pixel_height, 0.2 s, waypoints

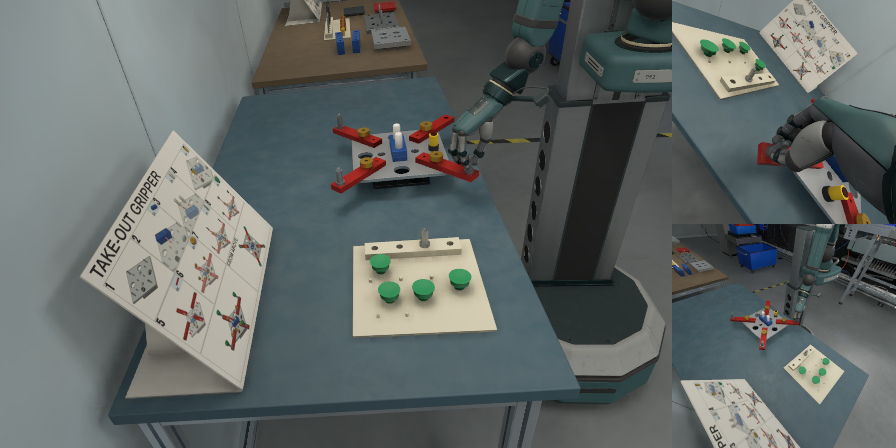R 235 543 919, -3 100 -3, -96 -4 -28, 5, tips 15 35 124, 24 56 125, 6 55 125. Base. Camera 642, -7 59 80, 99 11 0

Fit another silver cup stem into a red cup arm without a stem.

R468160099500500500495t500511496i499496498m499492496 B500500500
